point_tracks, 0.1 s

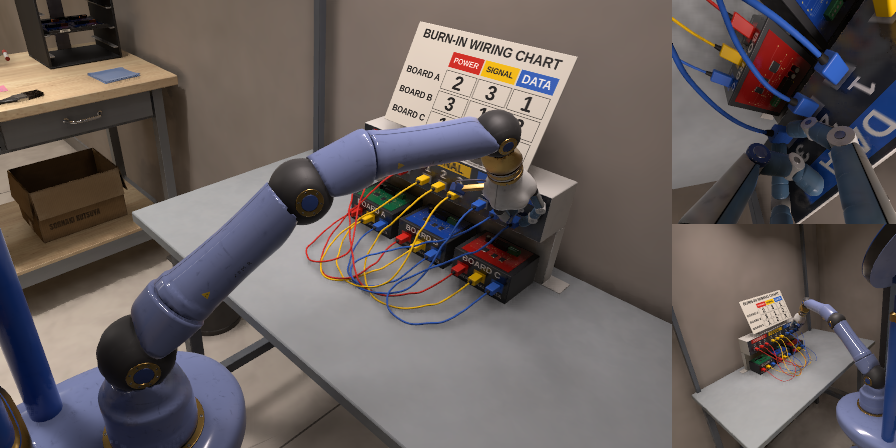R 347 -8 1049, 38 53 76, 61 -76 24, 22, tips 0 28 100, 15 3 142, -13 1 142. Base. Camera 1569, 3 -85 -53
0: (506.9, 181.8, 0.958)
1: (509.6, 226.9, 1.044)
2: (521.1, 210.5, 1.054)
3: (0.000, 0.028, 0.100)
4: (0.015, 0.003, 0.142)
5: (-0.013, 0.001, 0.142)
base: (0.000, 0.000, 0.000)

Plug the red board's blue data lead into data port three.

0: (505.4, 182.5, 0.956)
1: (510.3, 224.8, 1.044)
2: (517.7, 214.1, 1.050)
3: (0.000, 0.028, 0.099)
4: (-0.002, 0.004, 0.135)
5: (0.003, 0.003, 0.134)
